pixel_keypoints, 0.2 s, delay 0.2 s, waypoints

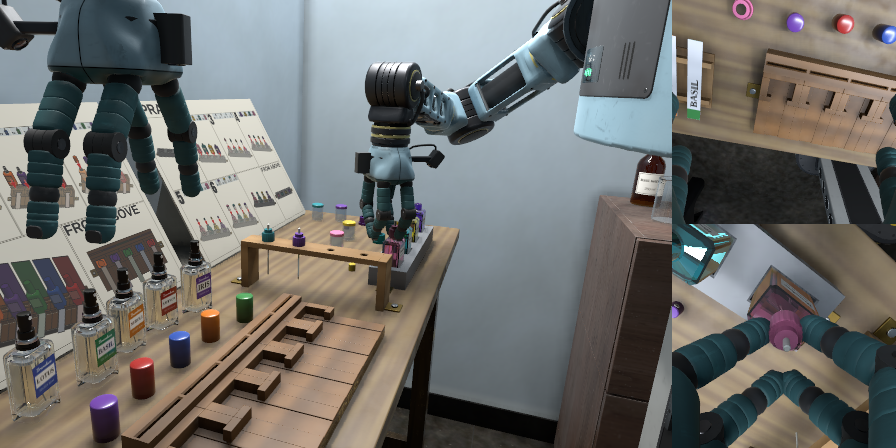R 76 9 784, -4 96 26, 31 26 -92, 12, tips 18 -13 130, 19 15 131, -19 4 130, -19 -6 130. L -149 -20 358, -4 96 27, 13 -26 96, 112, tips 19 66 131, 19 -66 131, -19 -66 131, -19 66 131. Base. Camera 301, 4 -96 -27

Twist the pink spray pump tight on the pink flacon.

R552394499541501510553513488t501488500i500511500m500517500r500485500 L281191501334433501237491501 B500500500
